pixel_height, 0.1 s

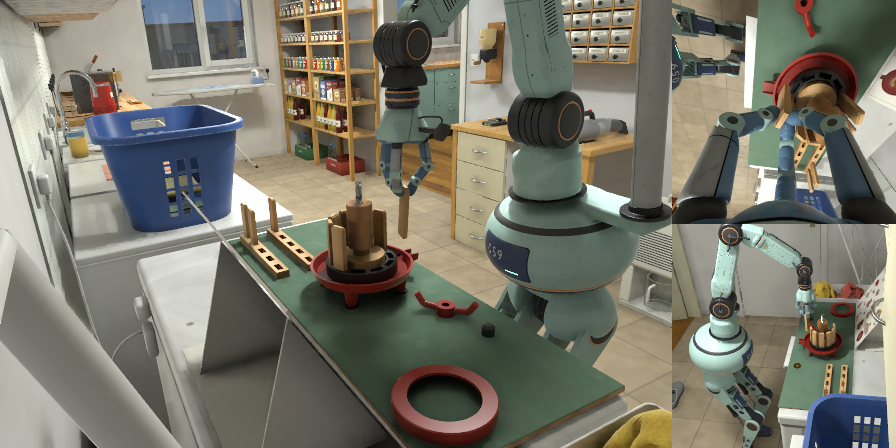R 107 272 911, -1 100 1, -99 -1 -16, 4, tips 0 -13 146, 7 7 143, -4 7 143. Base. Camera 473, -2 34 94, 100 6 0

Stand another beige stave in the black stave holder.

R389198186499500499510t500523485i479485483m520483481 B500500500
